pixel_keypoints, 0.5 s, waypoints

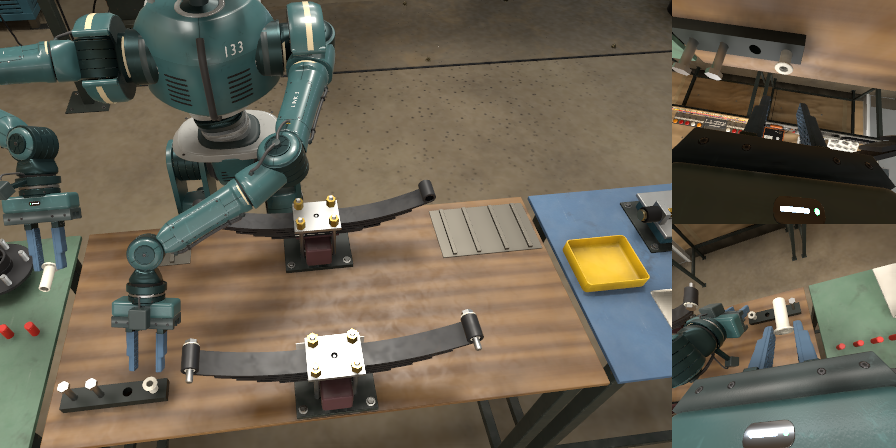R -505 69 902, 8 99 10, -99 9 -7, 27. L -348 257 940, -4 99 10, 100 4 -1, 38. Base. Camera 1004, 1 -64 -77

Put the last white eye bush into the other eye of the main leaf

R206456499221556498210557500 L307622509325718507289715508 B500500500
